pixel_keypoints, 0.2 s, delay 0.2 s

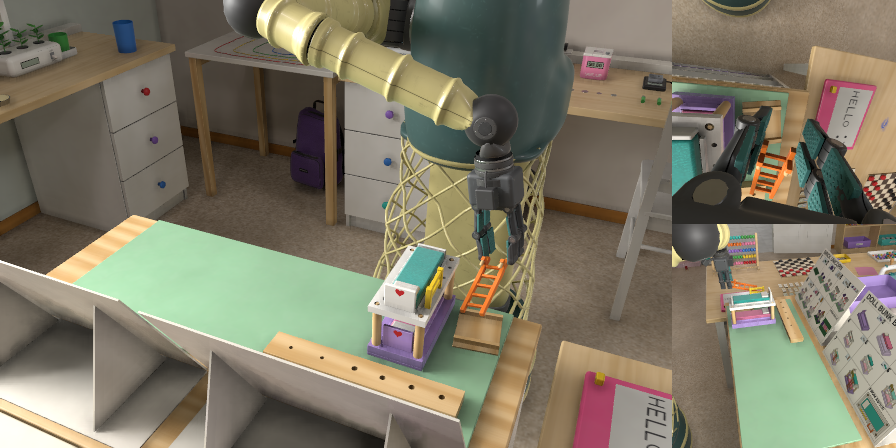R 291 42 1101, 17 91 38, 81 9 -59, 40. Camera 774, -1 -85 -52

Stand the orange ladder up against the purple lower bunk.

R626429464658503464674511450
